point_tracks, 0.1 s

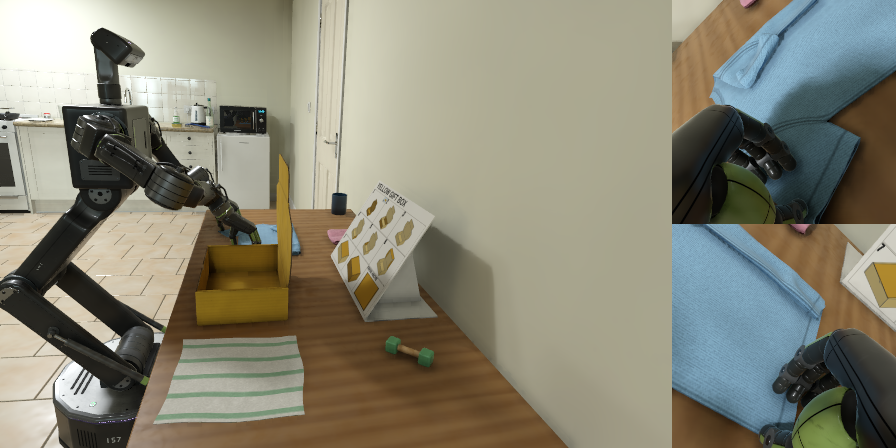R -304 87 1357, -4 96 29, 98 -1 19, 28, tips 15 25 124, 21 68 125, 4 68 125, -12 69 122, -28 71 109. L -414 15 1566, -5 95 30, -98 1 -18, 25, tips 15 -27 124, 21 -67 125, 4 -67 125, -13 -68 122, -28 -70 109. Base. Camera 511, 5 -95 -29
0: (242.9, 214.4, 1.321)
1: (236.4, 249.2, 1.352)
2: (251.0, 248.8, 1.361)
3: (0.015, 0.025, 0.124)
4: (0.021, 0.068, 0.125)
5: (0.004, 0.068, 0.125)
6: (-0.012, 0.069, 0.122)
7: (-0.028, 0.071, 0.109)
10: (226.4, 196.6, 1.531)
11: (221.3, 227.0, 1.562)
12: (233.4, 226.9, 1.570)
13: (0.015, -0.027, 0.124)
14: (0.021, -0.067, 0.125)
15: (0.004, -0.067, 0.125)
16: (-0.013, -0.068, 0.122)
17: (-0.028, -0.070, 0.109)
base: (0.000, 0.000, 0.000)

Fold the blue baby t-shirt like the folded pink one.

0: (242.8, 215.8, 1.322)
1: (235.8, 250.5, 1.353)
2: (250.6, 250.2, 1.362)
6: (-0.013, 0.069, 0.122)
7: (-0.028, 0.070, 0.109)
10: (226.4, 197.2, 1.531)
11: (221.0, 227.5, 1.563)
12: (233.3, 227.5, 1.571)
13: (0.015, -0.026, 0.124)
14: (0.021, -0.067, 0.126)
17: (-0.027, -0.069, 0.109)
